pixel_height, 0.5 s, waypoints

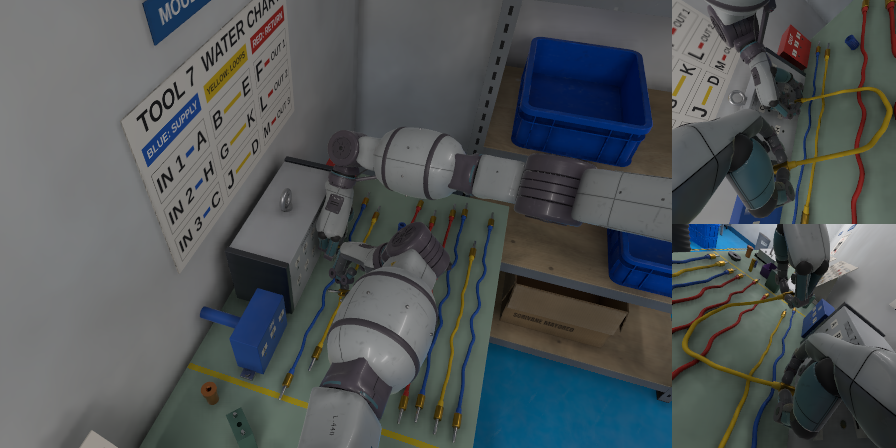R -7 928 785, -4 100 5, -42 3 -91, 0, tips 25 43 133, 29 72 135, 8 56 79. L 10 857 603, -40 89 -21, 48 0 -88, 1, tips 24 -40 134, 29 -68 136, 9 -56 78. Base. Camera 961, 0 73 68, 100 0 0

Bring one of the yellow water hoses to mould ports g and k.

R333247034500500500499t503513494i501487493m500500500 L341293104500500500499t502486494i501515491m500500500 B500500500
